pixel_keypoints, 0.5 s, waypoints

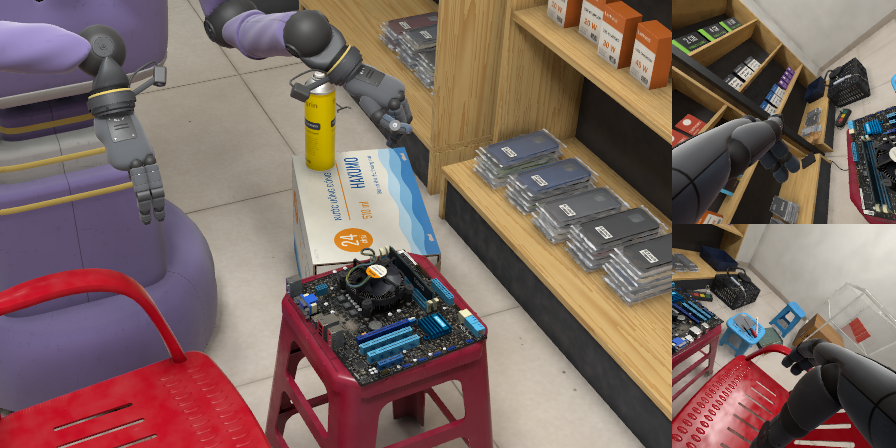R -269 -44 1561, 0 80 60, 38 56 -74, 83, tips 17 -11 104, 26 92 107, 7 92 107. L 86 -135 1712, 29 75 59, -88 -5 48, 0, tips 44 -85 67, 26 -41 107, 7 -41 107. Camera 1602, 0 -80 -60

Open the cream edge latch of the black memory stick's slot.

R305435539305506537324568539 L533357535546446535560447534t500500500i500499501m500499501
